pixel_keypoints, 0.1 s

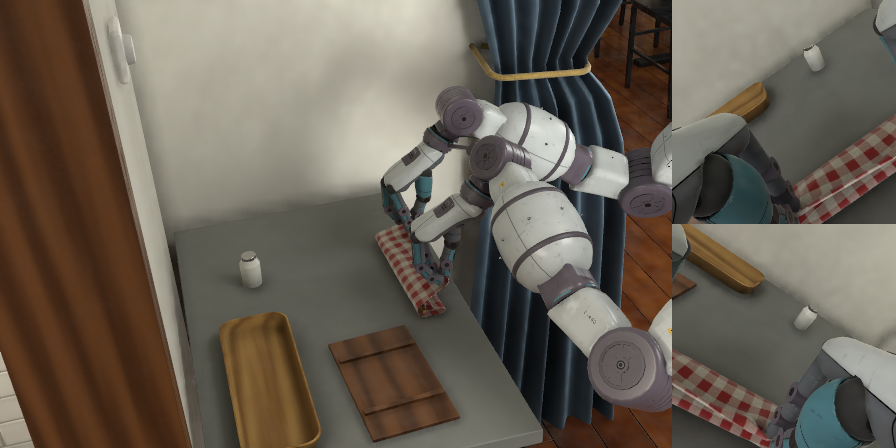R 151 -5 1883, 8 85 52, -98 17 -12, 0, tips 21 49 154, 31 61 154, 6 60 154. L 191 89 1721, 9 85 52, 98 -18 12, 0, tips 21 -47 155, 30 -63 155, 6 -60 154. Base. Camera 1912, -9 -85 -52

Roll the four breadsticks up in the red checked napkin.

R573429505580503505571505505t504534485i497480491m500491494 L602499506609578506599581506t505463484i498522490m500509495 B500500500
